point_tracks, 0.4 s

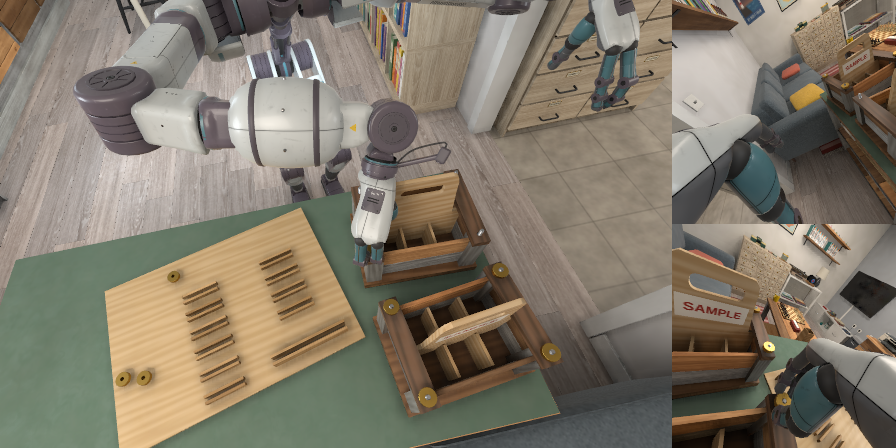R 81 49 669, 8 52 85, -39 80 -45, 18, tips 23 37 153, 34 74 154, 8 76 155. L 512 -303 684, 8 50 86, -34 -80 49, 119, tips 21 14 152, 30 -130 154, 6 -130 154. Camera 1523, -7 -50 -86
0: (375.6, 215.4, 0.567)
1: (377.2, 239.0, 0.678)
2: (371.0, 254.3, 0.660)
3: (0.023, 0.037, 0.153)
4: (0.034, 0.074, 0.154)
5: (0.008, 0.076, 0.155)
10: (614.4, 21.3, 0.580)
11: (554.5, 61.9, 0.718)
12: (601.2, 100.1, 0.649)
13: (0.021, 0.014, 0.152)
14: (0.030, -0.130, 0.154)
15: (0.006, -0.130, 0.154)

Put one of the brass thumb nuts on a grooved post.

0: (376.5, 216.6, 0.567)
1: (380.2, 240.0, 0.678)
2: (367.7, 253.1, 0.664)
3: (0.023, 0.036, 0.153)
4: (0.034, 0.075, 0.154)
5: (0.007, 0.077, 0.155)
10: (614.1, 21.0, 0.580)
11: (554.2, 61.7, 0.718)
12: (601.0, 99.9, 0.649)
